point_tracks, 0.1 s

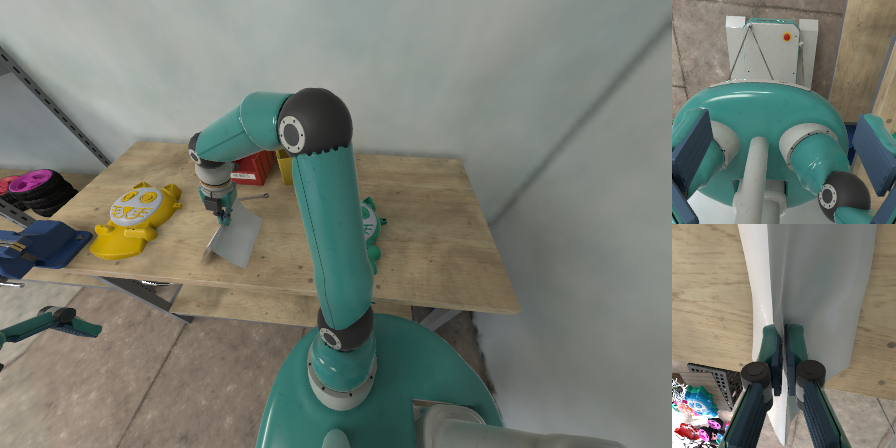R -315 -13 634, -25 59 77, 97 19 17, 2. L -300 173 238, 0 61 79, 9 -79 61, 96. Camera 1498, 0 -61 -79
0: (217.2, 188.3, 0.542)
1: (219.8, 217.5, 0.632)
2: (227.8, 219.1, 0.636)
10: (-136.5, 379.0, 0.143)
11: (93.1, 327.3, 0.273)
12: (-3.5, 464.8, 0.202)

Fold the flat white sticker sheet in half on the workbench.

0: (217.4, 183.6, 0.530)
1: (213.4, 212.2, 0.616)
2: (222.5, 214.6, 0.622)
10: (-136.1, 379.0, 0.143)
11: (93.2, 327.3, 0.273)
12: (-3.2, 464.7, 0.202)
